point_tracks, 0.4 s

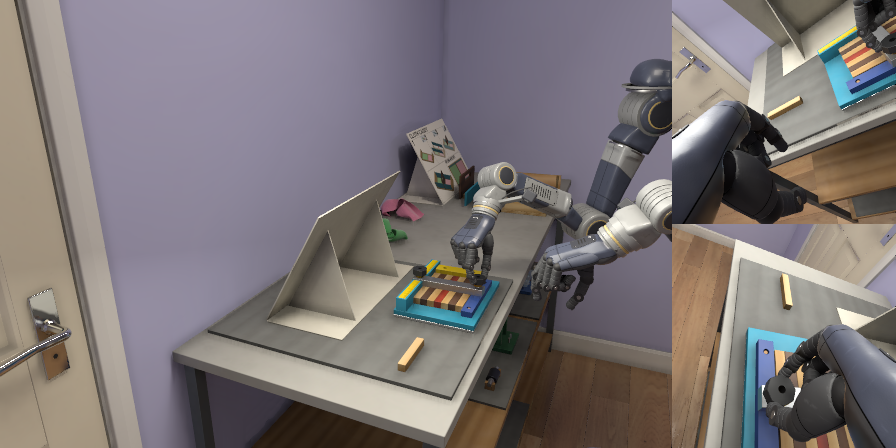R 321 118 1206, 12 98 15, -78 19 -59, 13, tips 14 29 124, 16 69 125, 7 45 63, -10 43 56, -22 41 51. L 394 134 966, -13 92 36, 95 22 -22, 26, tips 15 -19 124, 15 -75 125, 7 -44 74, -10 -40 66, -22 -39 59. Base. Camera 596, -4 -95 -32
0: (473.6, 223.0, 1.188)
1: (482.6, 273.6, 1.216)
2: (473.3, 277.3, 1.196)
3: (0.014, 0.029, 0.124)
4: (0.016, 0.069, 0.125)
5: (0.007, 0.045, 0.063)
6: (-0.010, 0.043, 0.056)
7: (-0.022, 0.041, 0.051)
10: (573.0, 236.3, 0.922)
11: (567.2, 300.4, 0.961)
12: (540.5, 294.1, 0.971)
13: (0.015, -0.019, 0.124)
14: (0.015, -0.075, 0.125)
15: (0.007, -0.044, 0.074)
16: (-0.010, -0.040, 0.066)
17: (-0.022, -0.039, 0.059)
base: (0.000, 0.000, 0.000)

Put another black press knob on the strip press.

0: (481.7, 222.9, 1.188)
1: (482.8, 276.0, 1.204)
2: (473.7, 275.6, 1.206)
3: (0.016, 0.045, 0.119)
4: (0.018, 0.048, 0.118)
7: (-0.021, 0.041, 0.051)
10: (572.8, 236.2, 0.923)
11: (567.0, 300.4, 0.961)
12: (540.4, 294.0, 0.971)
14: (0.015, -0.076, 0.125)
17: (-0.021, -0.039, 0.059)
